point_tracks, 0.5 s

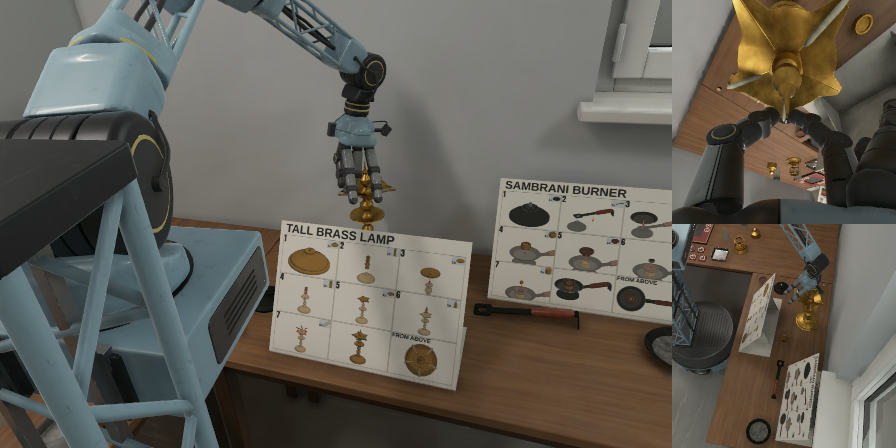R 24 -104 1228, -13 89 43, 35 45 -82, 10, tips 0 -18 176, 30 124 157, 0 15 178, -30 120 161. Camera 805, -7 -86 -50
0: (351.5, 135.5, 1.176)
1: (342.4, 179.4, 1.240)
2: (346.8, 183.9, 1.216)
3: (0.000, -0.018, 0.176)
4: (0.030, 0.124, 0.157)
5: (0.000, 0.015, 0.178)
6: (-0.030, 0.120, 0.161)

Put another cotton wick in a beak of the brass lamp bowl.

0: (348.8, 127.6, 1.166)
1: (339.6, 172.2, 1.230)
2: (344.4, 176.9, 1.204)
3: (0.000, -0.019, 0.176)
4: (0.030, 0.125, 0.157)
5: (0.000, 0.016, 0.178)
6: (-0.030, 0.123, 0.158)
